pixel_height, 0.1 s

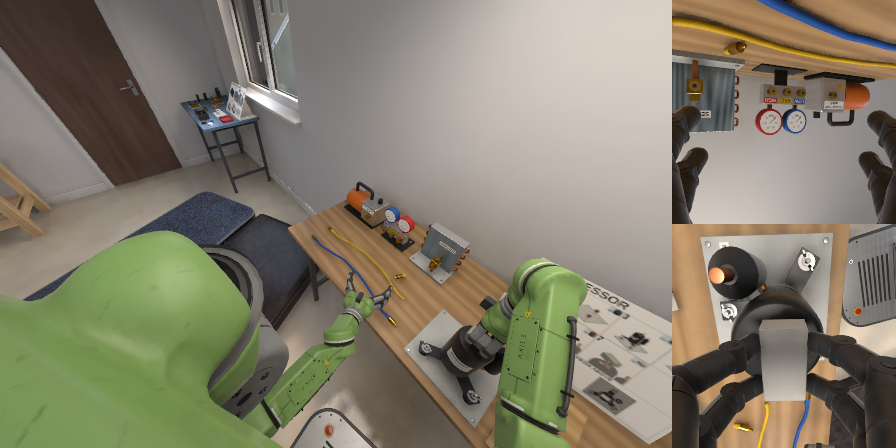R 371 603 208, 0 100 0, -80 0 -60, 28, tips 18 -22 146, 18 22 146, -18 22 146, -18 -22 146. L 118 702 421, 44 31 84, -89 1 46, 126, tips 18 71 147, 18 -71 147, -18 -71 147, -18 71 146. Base. Camera 824, 0 69 72, 100 0 0

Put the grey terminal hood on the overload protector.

R480339213500500500485t500518493i500474489m500474489r500527489 L369284123500500500499t500500500i500500500r500500500 B500500500
